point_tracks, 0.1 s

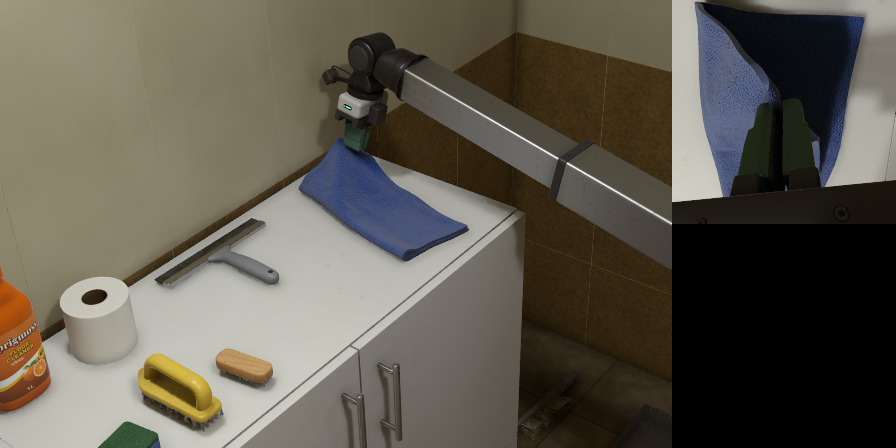R 38 -161 2173, -16 84 52, 62 -32 71, 4. Camera 1165, -6 -83 -55
0: (365.3, 84.0, 2.111)
1: (350.8, 141.6, 2.165)
2: (358.5, 138.2, 2.182)

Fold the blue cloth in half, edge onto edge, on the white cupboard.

0: (372.3, 95.8, 2.156)
1: (355.8, 151.4, 2.209)
2: (361.7, 148.8, 2.224)
